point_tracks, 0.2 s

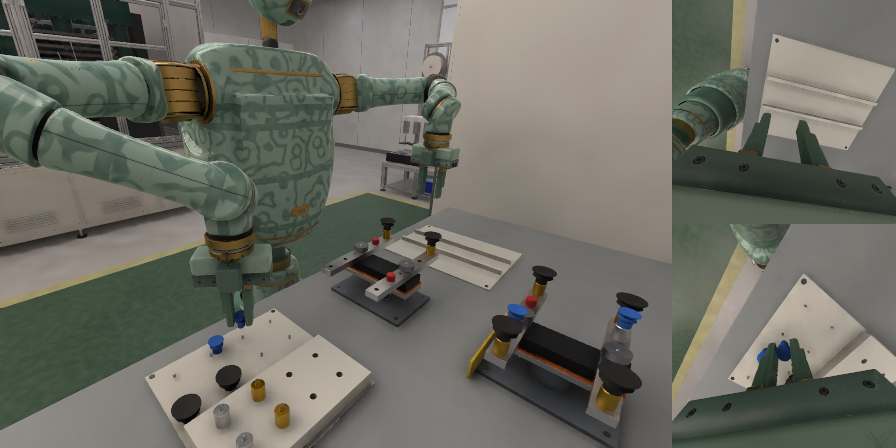R -156 151 522, -1 93 38, 99 -3 11, 18. L 252 -87 863, -2 92 38, 73 28 -63, 37. Base. Camera 393, 2 -92 -38
0: (231.1, 249.9, 0.476)
1: (227.2, 316.6, 0.520)
2: (250.9, 315.2, 0.524)
10: (434.9, 145.2, 0.816)
11: (438.6, 192.9, 0.845)
12: (419.3, 188.4, 0.880)
base: (0.000, 0.000, 0.000)

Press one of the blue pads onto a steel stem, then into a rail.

0: (224.5, 251.6, 0.431)
1: (221.6, 324.2, 0.475)
2: (245.5, 322.9, 0.479)
10: (434.7, 145.2, 0.816)
11: (438.5, 192.8, 0.845)
12: (419.2, 188.4, 0.880)
